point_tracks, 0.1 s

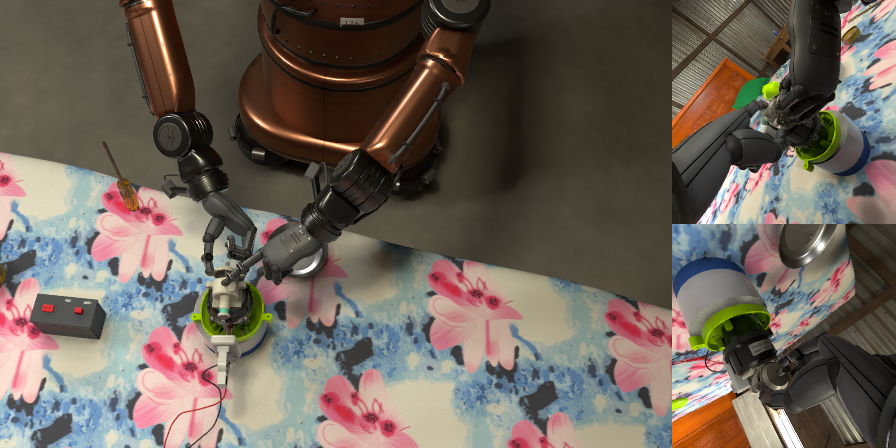R -168 70 1195, -14 95 -26, 89 23 38, 23, tips 13 15 104, 12 64 106, 5 36 62, -8 34 55. L -97 77 1210, -22 59 78, 80 -35 49, 5, tips 19 -60 89, 22 -120 81, 4 -34 54, -8 -32 49. Camera 1273, 1 -45 -89
0: (238.0, 194.7, 1.227)
1: (211.3, 266.3, 1.187)
2: (238.0, 272.2, 1.204)
3: (0.013, 0.015, 0.104)
4: (0.012, 0.064, 0.106)
5: (0.005, 0.036, 0.062)
6: (-0.008, 0.034, 0.055)
10: (285.6, 227.4, 1.117)
11: (278.8, 270.1, 1.216)
12: (265.3, 276.2, 1.204)
13: (0.019, -0.060, 0.089)
14: (0.022, -0.120, 0.081)
15: (0.004, -0.034, 0.054)
16: (-0.008, -0.032, 0.049)

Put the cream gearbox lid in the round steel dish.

0: (237.8, 194.9, 1.227)
1: (211.8, 266.7, 1.188)
2: (237.0, 272.3, 1.203)
3: (0.012, 0.015, 0.104)
4: (0.012, 0.061, 0.105)
6: (-0.008, 0.034, 0.054)
10: (285.8, 228.4, 1.119)
11: (279.2, 270.8, 1.218)
12: (266.7, 276.6, 1.207)
13: (0.019, -0.059, 0.089)
14: (0.022, -0.116, 0.084)
